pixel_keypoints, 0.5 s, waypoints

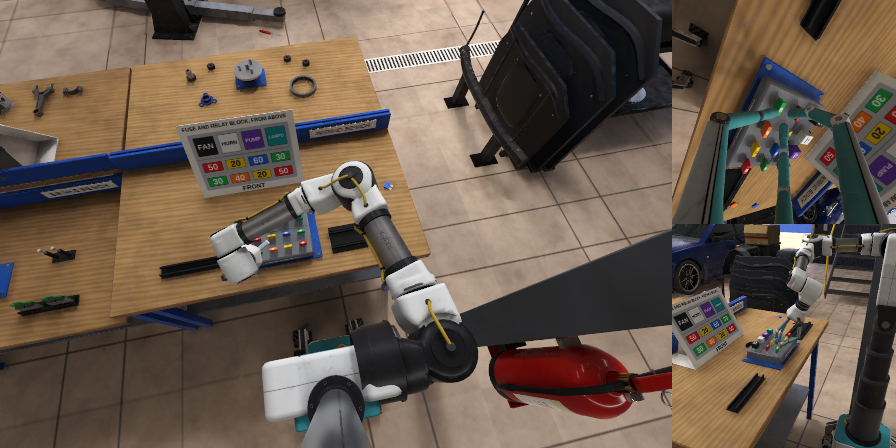R -276 94 1082, -10 -5 99, -17 -98 -6, 18, tips 0 -18 199, 12 6 199, -12 7 200. Base. Camera 1136, 0 -41 -91

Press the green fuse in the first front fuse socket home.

R411520514420543499419535509t500513498i489494496m512493496 B500500500
